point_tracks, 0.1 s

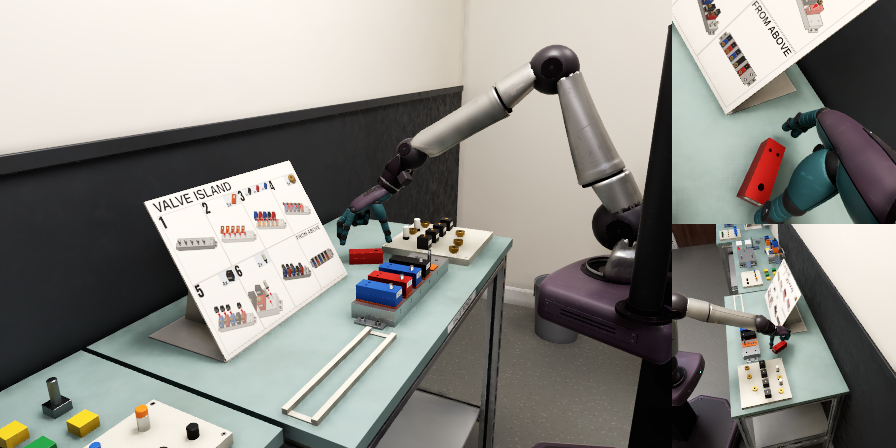R 73 37 1276, 3 96 29, -100 2 1, 96, tips 15 -11 123, 24 104 125, 7 104 125, -10 40 66, -21 39 59. Base. Camera 472, -3 -96 -29
0: (364.0, 190.8, 1.241)
1: (387.8, 237.3, 1.276)
2: (341.1, 238.3, 1.277)
3: (0.015, -0.011, 0.123)
4: (0.024, 0.104, 0.125)
5: (0.007, 0.104, 0.125)
6: (-0.010, 0.040, 0.066)
7: (-0.021, 0.039, 0.059)
base: (0.000, 0.000, 0.000)

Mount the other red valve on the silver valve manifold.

0: (364.2, 191.2, 1.241)
1: (387.9, 237.7, 1.275)
2: (341.2, 238.7, 1.276)
3: (0.015, -0.010, 0.123)
